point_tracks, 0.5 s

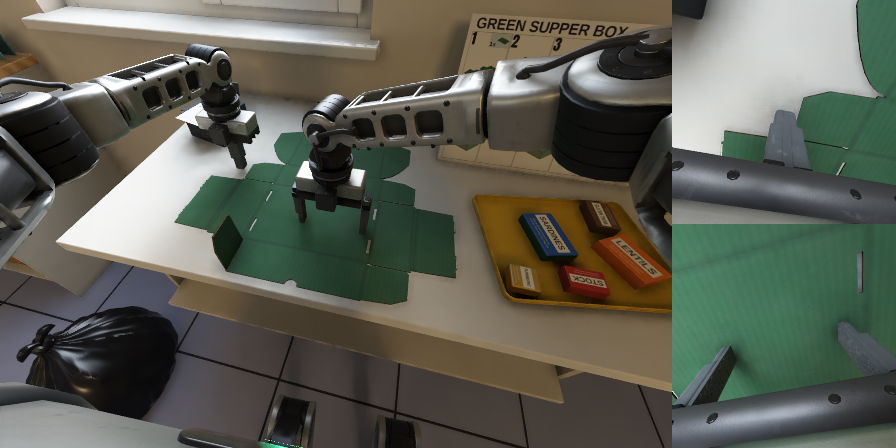R -7 -5 539, 0 63 77, 97 18 -15, 110. L -223 -144 642, 0 64 77, 97 18 -15, 0. Base. Camera 428, 0 -64 -77
0: (330.3, 172.9, 0.446)
1: (299.7, 214.4, 0.548)
2: (363.9, 226.3, 0.529)
10: (223.9, 113.0, 0.549)
11: (243.8, 162.2, 0.640)
12: (235.9, 160.9, 0.643)
base: (0.000, 0.000, 0.000)

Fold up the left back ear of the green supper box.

0: (329.8, 176.2, 0.452)
1: (300.0, 217.0, 0.554)
2: (363.6, 228.5, 0.534)
10: (226.3, 116.8, 0.556)
11: (245.5, 164.8, 0.647)
12: (237.7, 163.5, 0.650)
